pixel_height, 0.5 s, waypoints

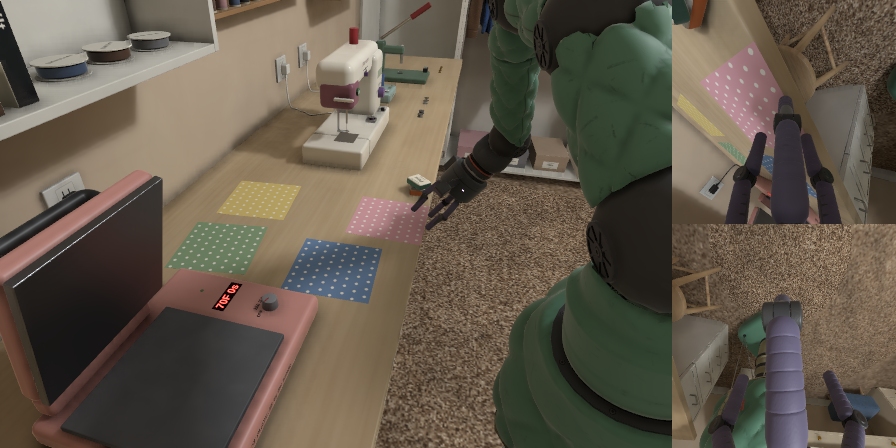R 588 319 867, 0 100 0, 88 0 47, 102. L 205 526 824, -54 83 16, 79 56 -23, 48. Camera 553, 0 56 83, 100 0 0

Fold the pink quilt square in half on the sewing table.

R616119234500500500500 L428226000500500500500
